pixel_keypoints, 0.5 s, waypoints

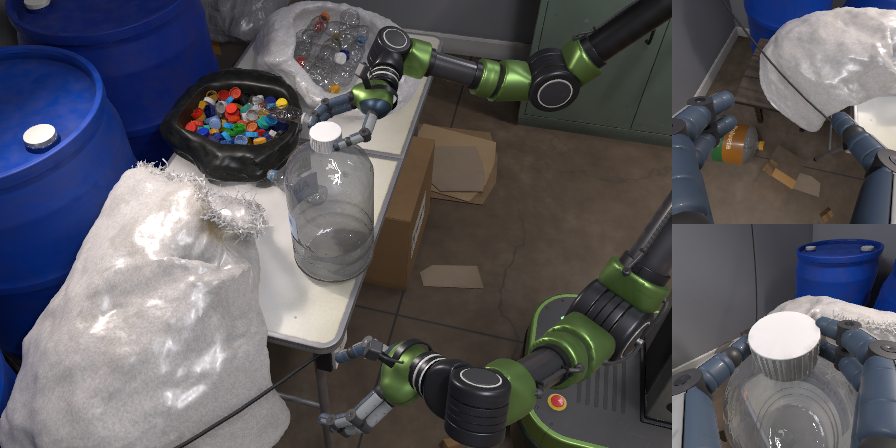R -15 -167 1247, -74 64 -21, -63 -55 55, 53, tips 0 -34 145, 12 36 147, -12 35 146. L 4 237 954, -78 32 53, 15 -73 67, 88, tips 0 53 145, 12 -52 147, -12 -52 147. Camera 1153, -4 -68 -73

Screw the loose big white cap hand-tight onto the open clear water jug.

R541329502498391513483366508t500523494i500479495m500480496 L571718499507697498496793501t500500500i500500500m500500500
